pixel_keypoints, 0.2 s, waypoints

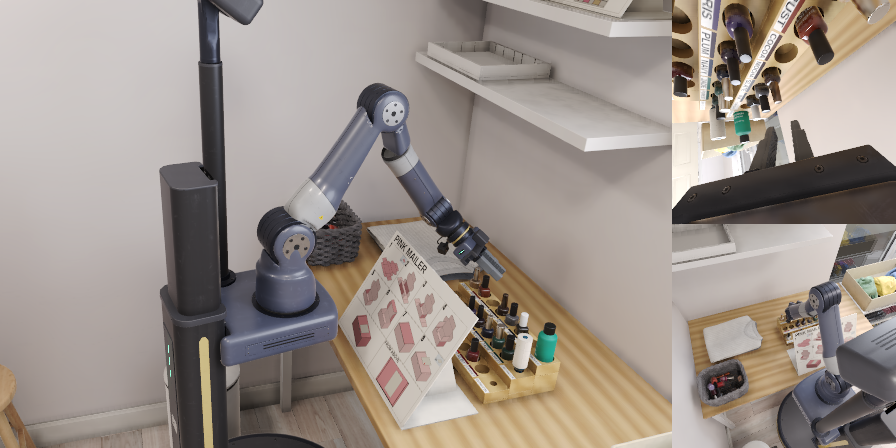R 412 123 1706, 70 71 -6, 45 -38 81, 22. Base. Camera 1034, 4 -90 -44

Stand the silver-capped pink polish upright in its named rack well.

R627521500658576500662565500 B500500500
